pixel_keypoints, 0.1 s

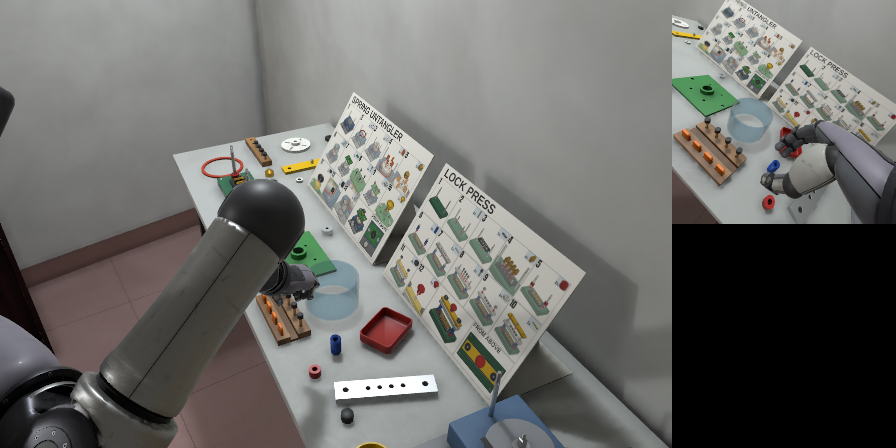R -82 133 1077, -15 62 77, 86 -31 41, 31, tips 13 17 105, 20 61 106, 5 61 105, -8 34 55. Base. Camera 887, -2 -82 -57

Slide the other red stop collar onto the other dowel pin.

R470585509450646509478630509t500497500i500504500m500504500r500500500 B500500500
